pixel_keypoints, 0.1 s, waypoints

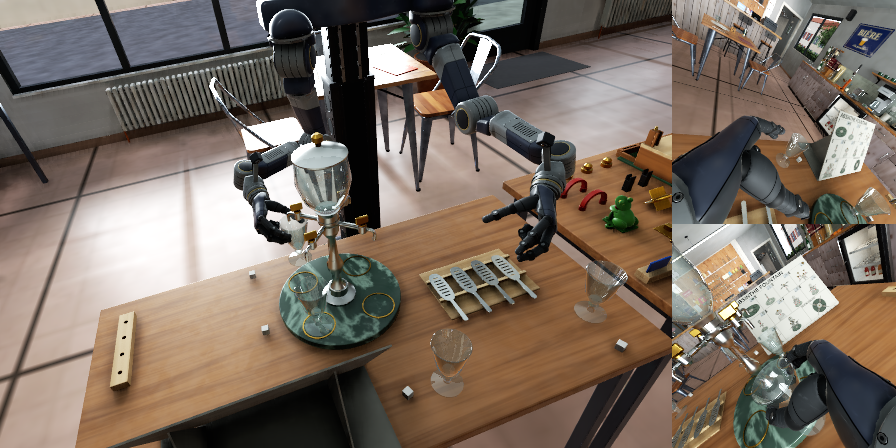R -110 10 1031, 89 43 -11, -37 60 -71, 58, tips 14 10 125, 23 86 126, 6 82 125, -10 42 56, -22 42 51. L 337 22 808, -85 52 9, -27 -57 78, 96, tips 15 12 123, 24 -105 125, 6 -107 125, -10 -40 66, -21 -39 60. Base. Camera 765, -10 -79 -61

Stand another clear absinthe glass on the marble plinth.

R404493465452511466441535473t501512499i500495500m500492499r500500500l501499501 L720467500650491500684542500t500500500i499499500m500501500r500500500l500500500 B500500500
